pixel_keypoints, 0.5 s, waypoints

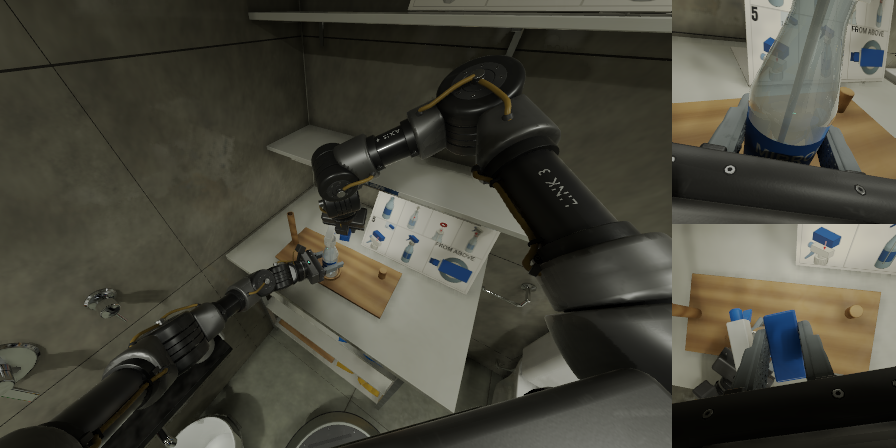R 33 11 672, 11 32 94, 97 16 -17, 29. L -2 123 807, 85 -22 47, 50 60 -62, 56. Base. Head -11 44. Camera 1589, 0 -72 -69

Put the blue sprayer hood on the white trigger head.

R492478515494500509501501517 L468565500503559504494540496 B500500500 E501500
